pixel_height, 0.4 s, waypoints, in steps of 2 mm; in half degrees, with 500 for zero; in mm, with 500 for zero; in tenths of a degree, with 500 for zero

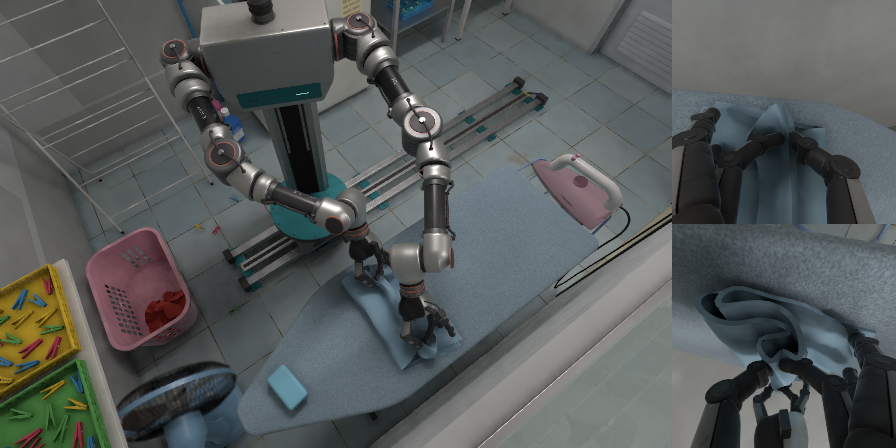R 46 988 356, 28 78 -57, 73 21 65, 0, tips 0 -17 145, 23 78 145, 0 1 140, -23 77 146. L 155 984 185, 17 73 -66, -86 -22 -46, 1, tips 0 12 143, 23 -78 145, 0 -6 142, -23 -80 144. Base. Camera 1913, -6 88 47, 100 7 0

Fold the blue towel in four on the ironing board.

R375279461499500501499t500532482i500499501m500471481r500499500 L425343468498501501499t500474485i500500499m500532479r500503501 B500500500
